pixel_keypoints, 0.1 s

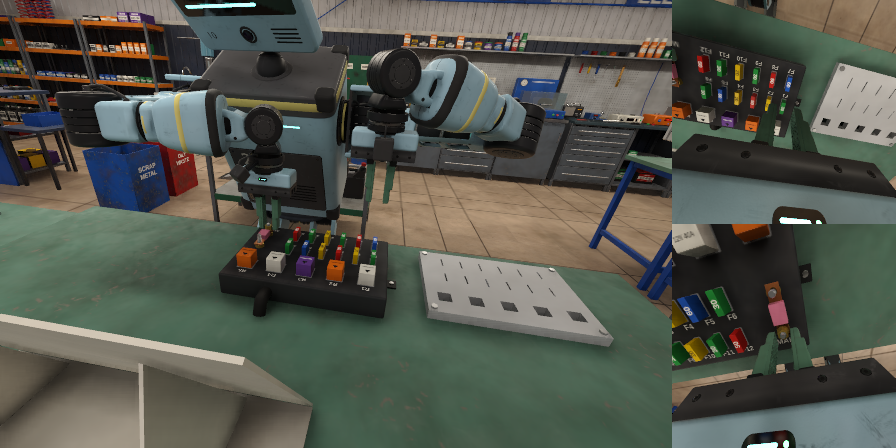R -147 -3 663, -6 90 44, -98 -12 13, 19. L 80 -55 573, -5 89 45, 98 12 -13, 21. Base. Camera 371, 6 -90 -44

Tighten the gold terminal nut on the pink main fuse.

R431418500439498501426495499 L548360500549458501531454499 B500500500
